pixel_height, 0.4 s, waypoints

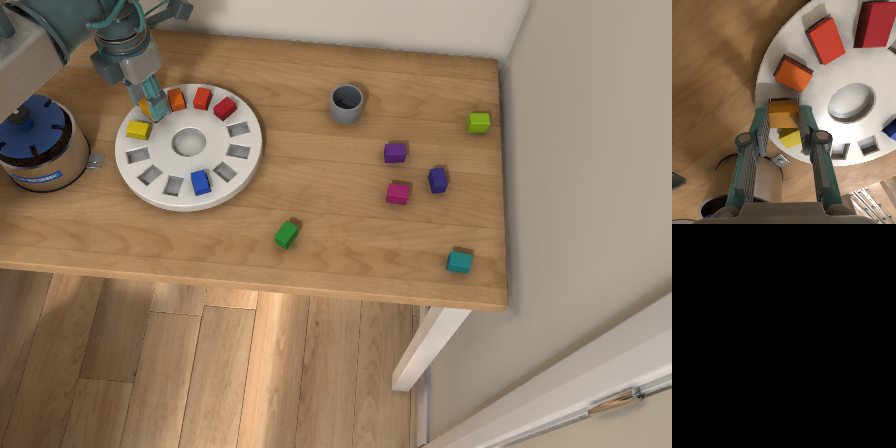R -248 752 553, 0 100 0, 76 0 -65, 29. Base. Camera 801, 3 90 43, 100 -4 0

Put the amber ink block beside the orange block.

R150104039500500500491 B500500500
